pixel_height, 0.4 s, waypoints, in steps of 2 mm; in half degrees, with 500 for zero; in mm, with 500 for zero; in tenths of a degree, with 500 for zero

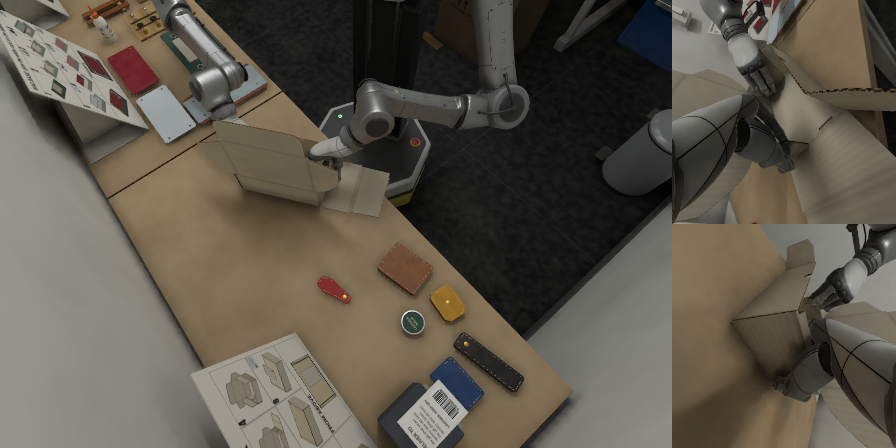R -282 827 527, -18 78 -59, 96 0 -30, 15, tips 16 34 133, 25 66 134, 7 65 135, -11 64 130. L -71 809 477, -10 90 -42, 97 0 -24, 0, tips 18 -43 121, 20 -56 123, 7 -49 68, -11 -47 60. Base. Camera 1654, -5 91 40, 100 5 0

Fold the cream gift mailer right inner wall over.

R250171413528500492518t499492501i500512500m500513500r500512501 L325181421500500499501t499481491i504520486m500501500r500500500 B500500500
